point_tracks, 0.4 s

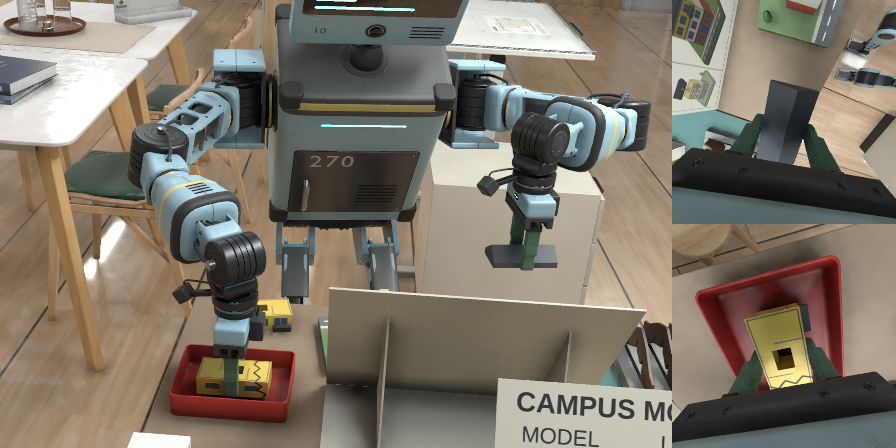R -158 238 1345, -5 90 43, 5 -43 90, 55. L 314 51 1453, -5 90 43, -11 -43 90, 55. Base. Camera 1568, 5 -90 -43
0: (234.1, 309.3, 1.293)
1: (230.0, 389.6, 1.311)
2: (237.5, 361.4, 1.378)
10: (531.0, 187.7, 1.401)
11: (513.9, 243.0, 1.486)
12: (527.2, 263.5, 1.419)
base: (0.000, 0.000, 0.000)

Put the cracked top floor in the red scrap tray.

0: (234.2, 314.6, 1.297)
1: (230.8, 392.3, 1.320)
2: (237.1, 368.2, 1.378)
10: (531.0, 187.5, 1.402)
11: (514.9, 244.3, 1.481)
12: (526.2, 261.7, 1.424)
